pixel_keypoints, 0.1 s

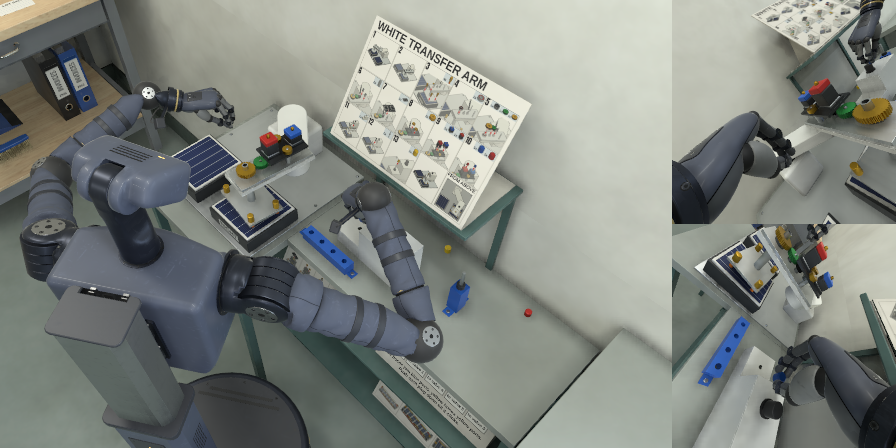R 65 -19 1512, 27 48 84, -55 -64 54, 9, tips 16 36 124, 24 60 125, 6 60 125, -10 43 56, -22 42 51. L -295 -276 1653, 52 46 72, -84 44 33, 0, tips 11 -40 124, 23 -48 125, 6 -51 125, -10 -41 61, -22 -40 55. Base. Camera 2101, -2 -62 -78

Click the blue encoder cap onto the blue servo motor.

R496430510511472512506464508t500515494i499493498m500492497r500500500l500500500 L362309500389351500395346500t499497499i500500500m500502499r500500501l500500500 B500500500
